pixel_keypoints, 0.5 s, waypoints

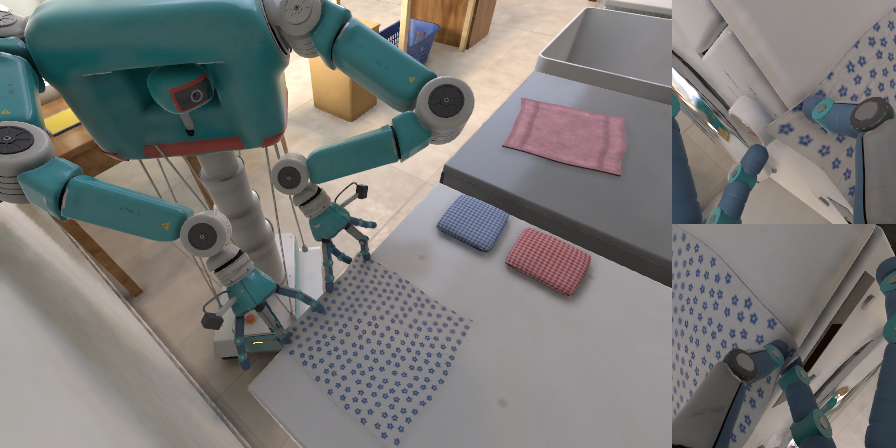R -90 190 585, 53 82 19, -27 -5 96, 0, tips 0 -4 125, 75 0 122, 0 3 127, -75 0 122. L 41 68 701, 58 76 31, 65 -20 -73, 37, tips 0 25 123, 94 0 111, 0 -25 123, -95 0 110. Camera 572, -6 -65 -76

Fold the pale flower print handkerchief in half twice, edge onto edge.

R406581500t500518489i500500500m500473484r500500500 L493486480536551485519555480t500499499i503500498m500499500r498500498
